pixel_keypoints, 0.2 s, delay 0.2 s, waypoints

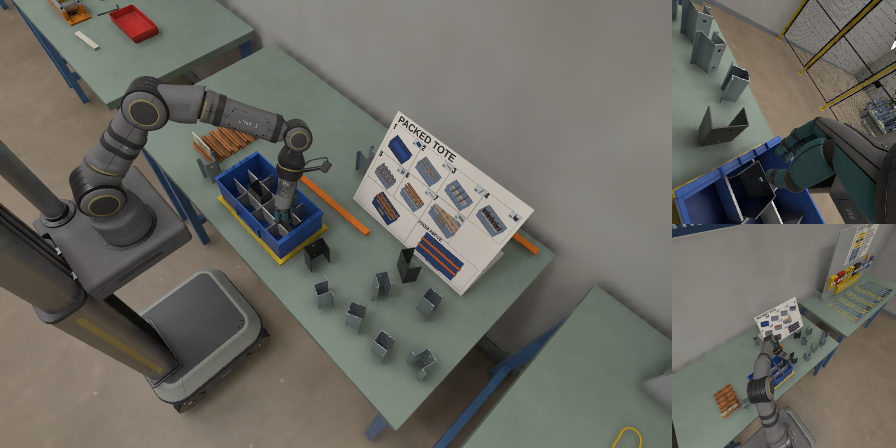R -119 -24 1056, 2 46 89, -43 80 -41, 20, tips 12 23 105, 18 55 105, 3 56 106. Base. Camera 1031, 0 -52 -85

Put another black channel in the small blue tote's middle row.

R454453494461480497456503491t500500500i500500500m500499500 B501500500
